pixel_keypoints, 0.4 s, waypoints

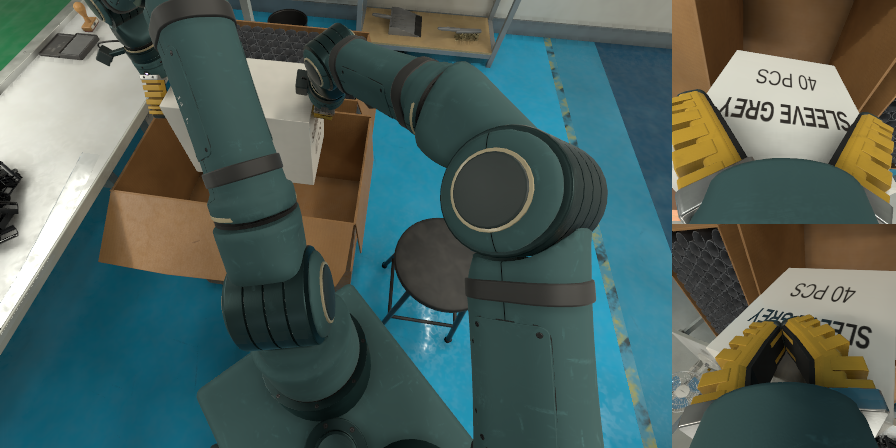R -23 -246 666, -10 -3 99, -13 99 1, 0. L -345 -275 699, 9 49 87, 13 -87 48, 87. Camera 1388, 0 -48 -88

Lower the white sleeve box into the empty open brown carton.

R485312556481334546480347546 L323258558361307545344354553
